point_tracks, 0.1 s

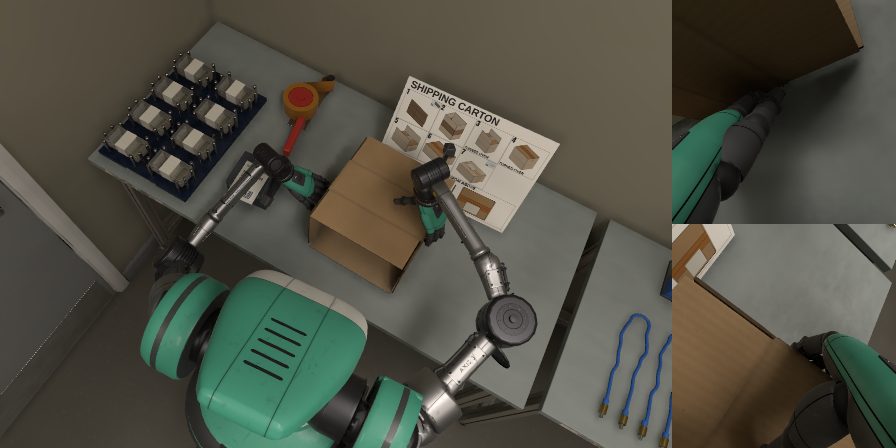R 196 -17 1264, -43 16 89, 74 63 24, 96, tips 15 -13 123, 21 107 123, 4 108 125, -13 107 121, -28 104 102. L -114 -73 1454, -23 27 93, -96 -22 -17, 30, tips 56 -104 75, 27 -143 97, 4 -154 102, -18 -145 98, -39 -123 85. Base. Camera 2122, 8 -42 -91
0: (444.4, 206.6, 1.158)
1: (397.8, 200.9, 1.250)
2: (430.5, 230.7, 1.278)
3: (0.015, -0.013, 0.123)
4: (0.021, 0.107, 0.123)
5: (0.004, 0.108, 0.125)
6: (-0.013, 0.107, 0.121)
7: (-0.028, 0.104, 0.102)
10: (302.2, 182.6, 1.342)
11: (286.4, 195.3, 1.449)
12: (303.5, 199.3, 1.458)
13: (0.056, -0.104, 0.075)
14: (0.027, -0.143, 0.097)
15: (0.004, -0.154, 0.102)
16: (-0.018, -0.145, 0.098)
17: (-0.039, -0.123, 0.085)
base: (0.000, 0.000, 0.000)

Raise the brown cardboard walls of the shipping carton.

0: (436.8, 202.8, 1.162)
1: (391.9, 198.4, 1.256)
2: (423.4, 226.7, 1.281)
3: (0.015, -0.010, 0.123)
4: (0.021, 0.101, 0.125)
5: (0.004, 0.106, 0.126)
6: (-0.013, 0.107, 0.122)
7: (-0.028, 0.103, 0.102)
10: (302.3, 182.7, 1.342)
11: (286.3, 195.3, 1.449)
12: (303.5, 199.3, 1.458)
14: (0.029, -0.143, 0.097)
16: (-0.017, -0.144, 0.097)
17: (-0.040, -0.123, 0.085)
